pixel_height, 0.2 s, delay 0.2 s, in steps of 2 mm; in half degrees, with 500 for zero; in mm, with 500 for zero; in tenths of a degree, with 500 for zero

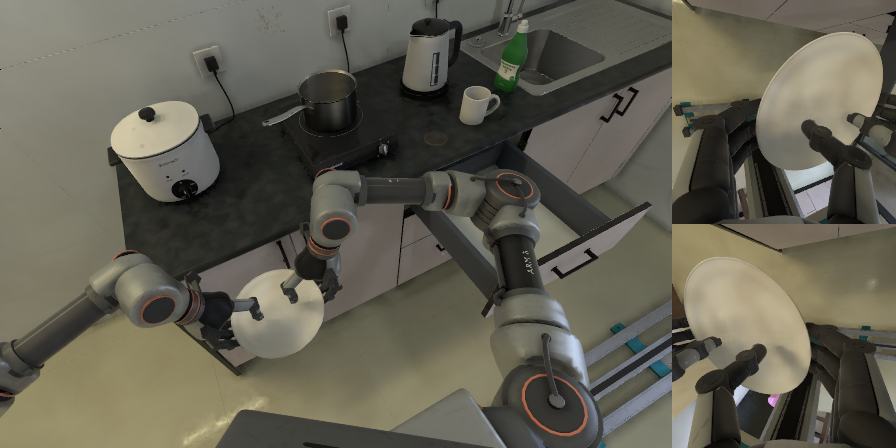R -125 682 341, -34 93 -16, 83 37 41, 41, tips 0 -30 145, 23 29 147, 0 29 147, -23 28 147. L -251 682 279, 34 93 17, 83 -38 41, 40, tips 0 30 145, 23 -28 146, 0 -28 147, -23 -28 147. Base. Camera 1605, -7 79 61, 100 9 0

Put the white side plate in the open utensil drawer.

R306293462500500500496t500500500i500500500m500496499r500500500 L245323461500500500497t500500500i500500500m500504499r500500500 B500482500
